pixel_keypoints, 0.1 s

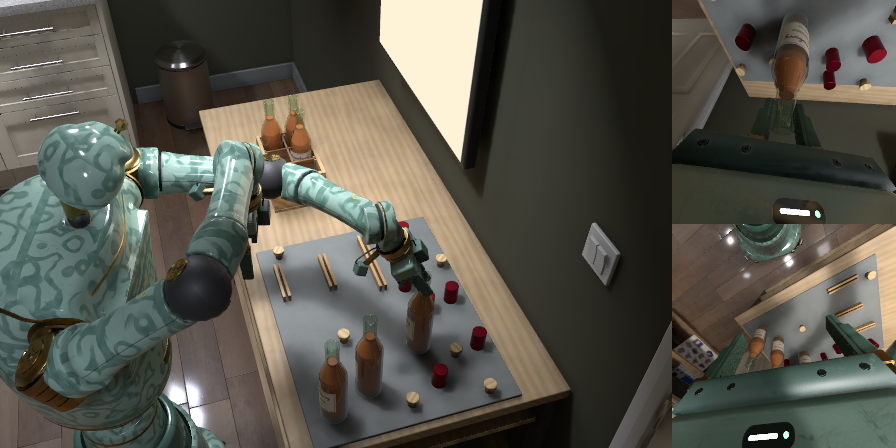R -163 49 1364, 1 72 69, -2 -69 72, 110. L 185 124 1486, 51 61 61, -3 -69 72, 28. Base. Camera 2161, -1 -72 -69

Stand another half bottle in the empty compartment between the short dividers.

R407467500 L561534497587575495589596500 B500500500
